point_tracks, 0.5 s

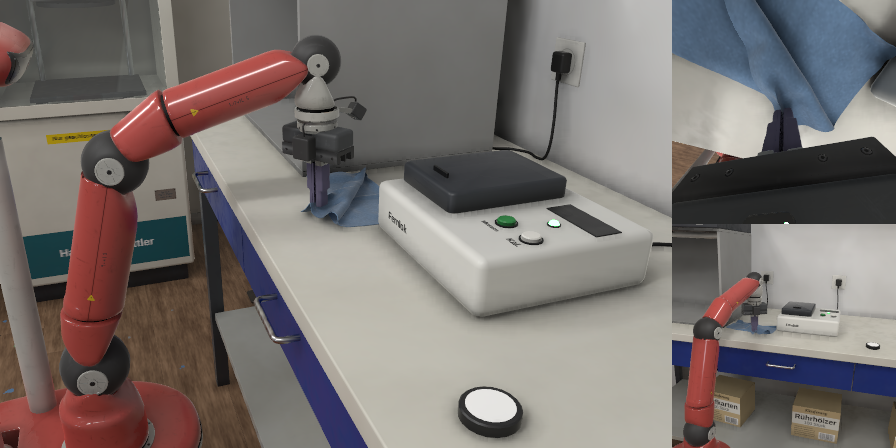R -29 -43 1072, 1 91 40, 81 23 -54, 2. Camera 1315, 0 -92 -40
0: (316.2, 126.4, 1.024)
1: (312.5, 195.5, 1.078)
2: (323.1, 198.3, 1.066)

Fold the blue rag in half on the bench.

0: (321.3, 99.1, 1.002)
1: (326.8, 172.0, 1.053)
2: (340.1, 171.4, 1.045)
